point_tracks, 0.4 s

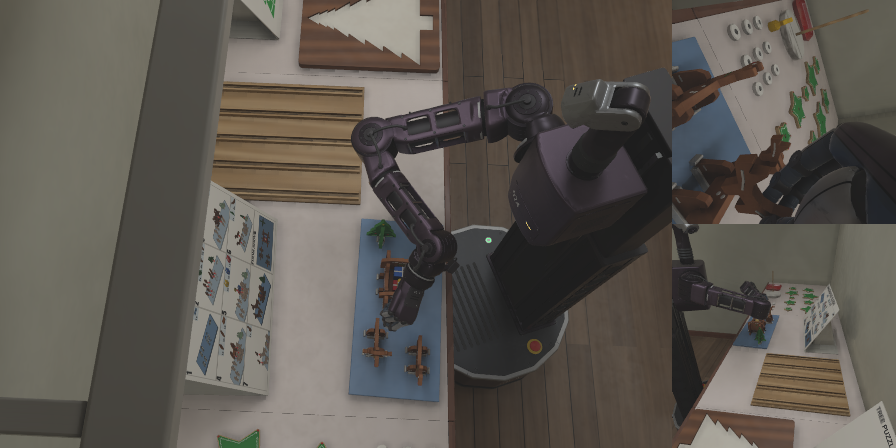R 112 194 1373, -50 33 80, -6 91 -41, 5, tips 12 30 104, 20 47 105, 6 48 105, -8 34 52, -18 34 47. Base. Camera 1485, 0 -37 -93
0: (422.9, 301.7, 1.277)
1: (388.3, 309.1, 1.378)
2: (387.9, 320.4, 1.368)
3: (0.012, 0.030, 0.104)
4: (0.020, 0.047, 0.105)
5: (0.006, 0.048, 0.105)
6: (-0.008, 0.034, 0.052)
7: (-0.018, 0.034, 0.047)
base: (0.000, 0.000, 0.000)

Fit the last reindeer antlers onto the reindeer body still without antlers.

0: (446.1, 347.6, 1.234)
1: (408.7, 353.7, 1.334)
2: (408.6, 363.4, 1.326)
3: (0.013, 0.035, 0.103)
4: (0.019, 0.043, 0.104)
5: (0.005, 0.044, 0.104)
6: (-0.008, 0.034, 0.050)
7: (-0.018, 0.034, 0.045)
